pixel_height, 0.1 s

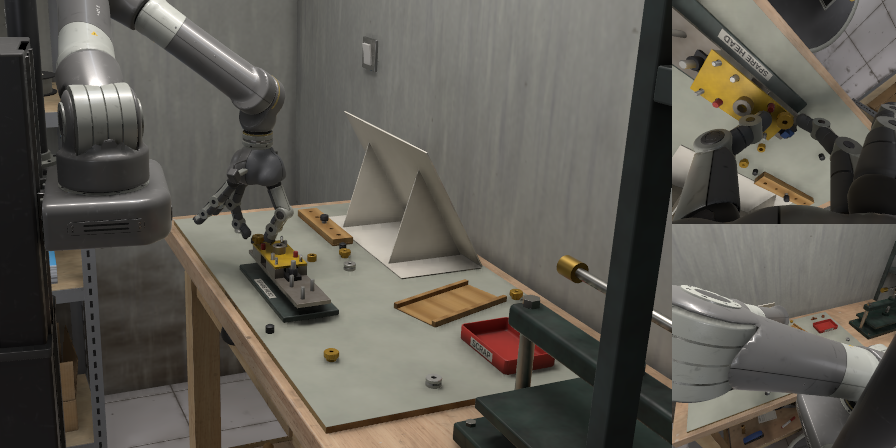R -142 595 1719, 0 100 1, -88 -1 47, 33, tips 0 -29 176, 30 122 159, 0 27 178, -30 125 157. Base. Camera 707, 1 32 95, 100 -3 0

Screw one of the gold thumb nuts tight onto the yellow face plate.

R257229112500481500501t500500501i500503497m500501500r500499501
